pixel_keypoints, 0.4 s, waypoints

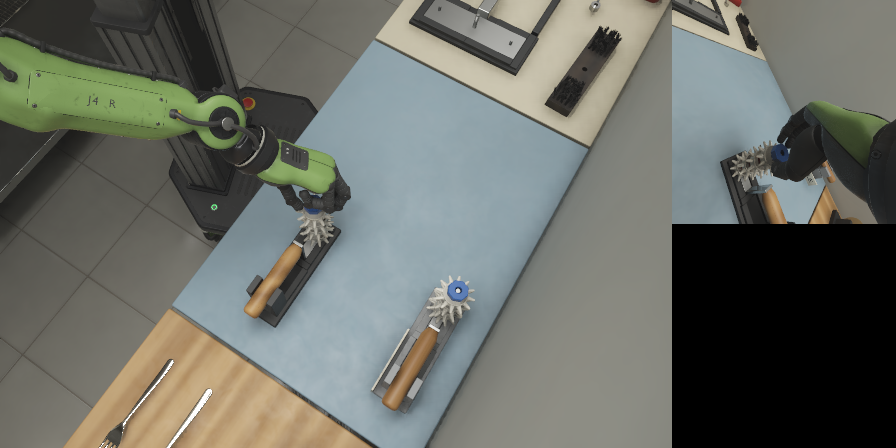R -33 -32 833, 7 56 82, 100 -5 -5, 31, tips 15 24 124, 24 69 125, 6 69 125, -10 40 66. Base. Camera 916, -1 -36 -93

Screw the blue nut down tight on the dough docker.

R466386501463469499491464501t500503500i500496500m500496500r500500500 B500500500
